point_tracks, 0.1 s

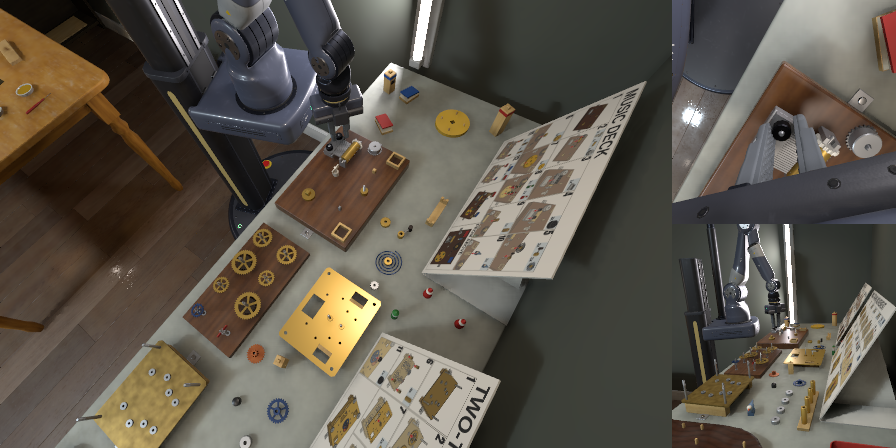R 9 -224 830, 8 42 90, 97 -26 4, 21. Base. Camera 720, -8 -42 -90
0: (334.7, 95.6, 0.721)
1: (330.6, 134.7, 0.829)
2: (346.6, 130.7, 0.830)
base: (0.000, 0.000, 0.000)

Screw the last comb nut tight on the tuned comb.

0: (335.1, 95.8, 0.721)
1: (333.7, 134.9, 0.828)
2: (344.2, 130.9, 0.831)
